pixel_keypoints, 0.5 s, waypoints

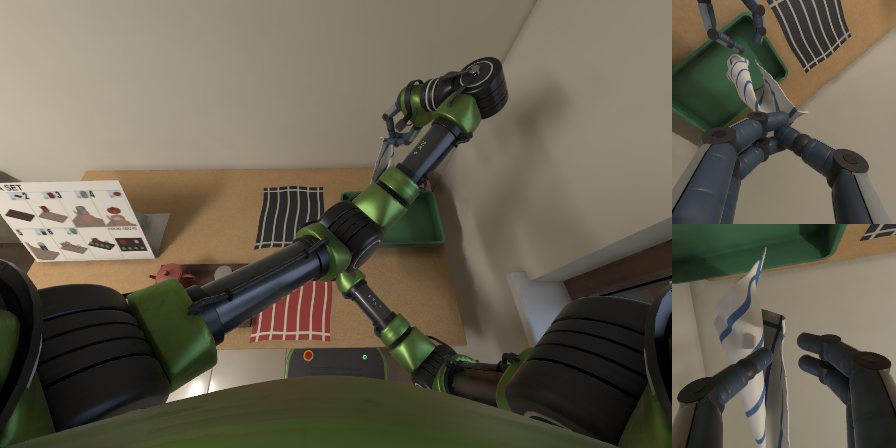R 96 -48 835, 13 -71 69, -99 -11 6, 23, tips 0 -19 144, 12 20 146, -12 20 145. L 143 -222 662, -26 26 93, -72 -69 -1, 0, tips 0 0 140, 12 -4 144, -12 -1 143. Base. Camera 1655, 0 -48 -88

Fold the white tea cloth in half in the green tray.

R529501536538462532521460531t500497502i500501501m500501501 L581319500551362500559373500t500484490i500518490m500514492 B500500500
